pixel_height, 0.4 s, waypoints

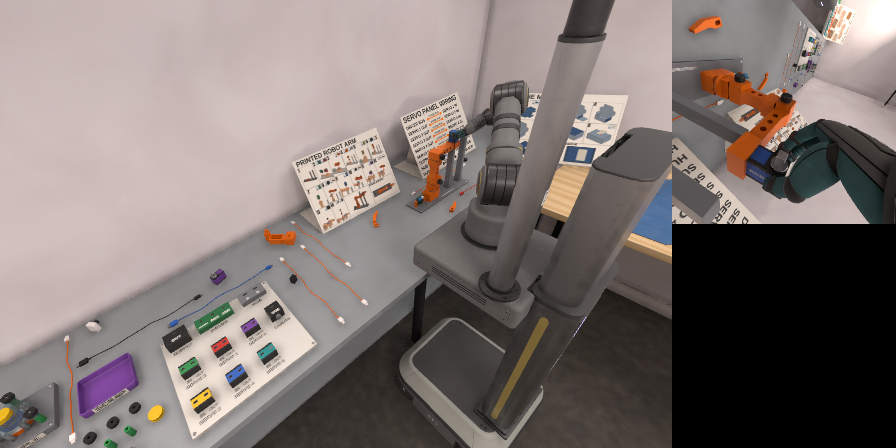R 417 539 1181, -54 50 68, -77 3 -64, 19, tips 13 21 105, 20 53 105, 5 53 105. Base. Camera 785, -7 62 78, 99 11 0

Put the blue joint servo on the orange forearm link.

R455134246501501500486t502521493i498489497m500490496 B500500500
